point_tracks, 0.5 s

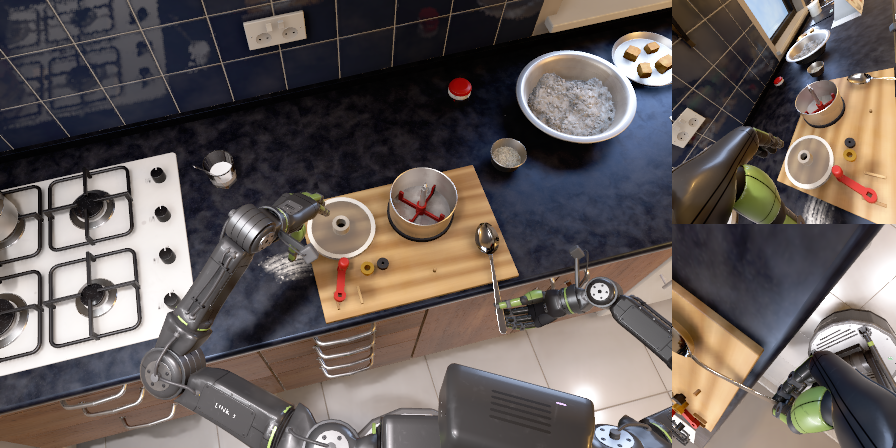R 383 191 1300, -99 11 -1, 3 33 94, 0, tips 14 40 125, 20 50 125, 4 53 124, -13 54 122, -28 50 110. L -56 19 1128, 9 44 89, -53 78 -33, 96, tips 15 12 123, 21 -106 124, 4 -106 125, -13 -107 122, -28 -104 102. Base. Camera 1263, -4 -45 -89
0: (550.6, 299.3, 1.301)
1: (500.7, 304.4, 1.291)
2: (498.5, 306.0, 1.310)
3: (0.014, 0.040, 0.125)
4: (0.020, 0.050, 0.125)
5: (0.004, 0.053, 0.124)
6: (-0.013, 0.054, 0.122)
7: (-0.028, 0.050, 0.110)
10: (298.8, 204.2, 1.021)
11: (291.4, 255.2, 1.109)
12: (322.7, 210.0, 1.147)
13: (0.015, 0.012, 0.123)
14: (0.021, -0.106, 0.124)
15: (0.004, -0.106, 0.125)
16: (-0.013, -0.107, 0.122)
17: (-0.028, -0.104, 0.102)
base: (0.000, 0.000, 0.000)

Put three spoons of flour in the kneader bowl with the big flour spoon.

0: (552.6, 296.0, 1.280)
1: (501.8, 301.1, 1.269)
2: (499.6, 302.9, 1.288)
3: (0.021, 0.080, 0.101)
4: (0.019, 0.031, 0.115)
5: (0.005, 0.044, 0.120)
6: (-0.012, 0.047, 0.120)
7: (-0.027, 0.049, 0.109)
10: (298.8, 204.2, 1.021)
11: (291.5, 255.2, 1.108)
12: (322.8, 210.0, 1.147)
